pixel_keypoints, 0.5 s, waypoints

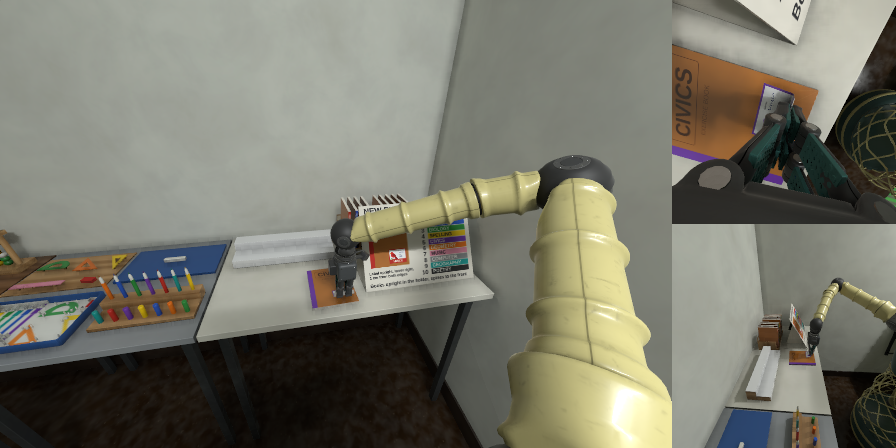R 26 223 790, -1 85 53, 20 52 -83, 0. Base. Head -29 28. Camera 606, 0 -88 -47

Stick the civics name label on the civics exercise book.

R507559526505598518508608500 B500500500
